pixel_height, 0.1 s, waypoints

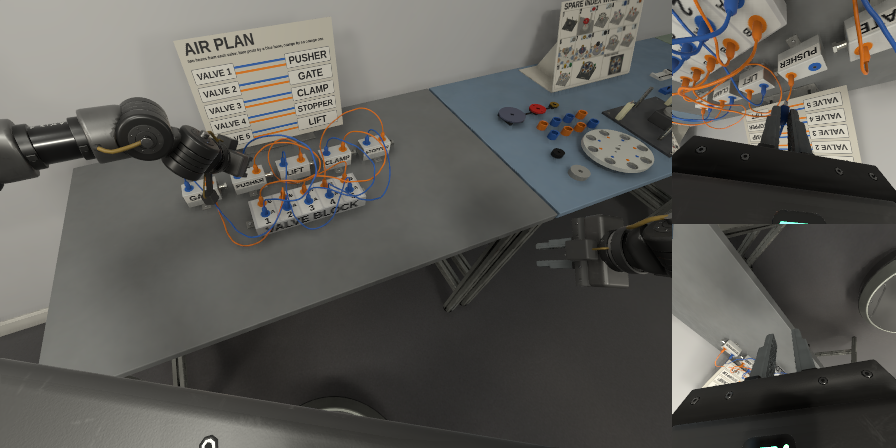R 398 502 296, -22 86 45, -7 45 -89, 22. L -230 506 564, 13 70 70, -92 -18 34, 11. Base. Camera 673, 0 81 59, 100 0 0

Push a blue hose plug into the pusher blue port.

R545254171 L232164104498458480489 B500500500
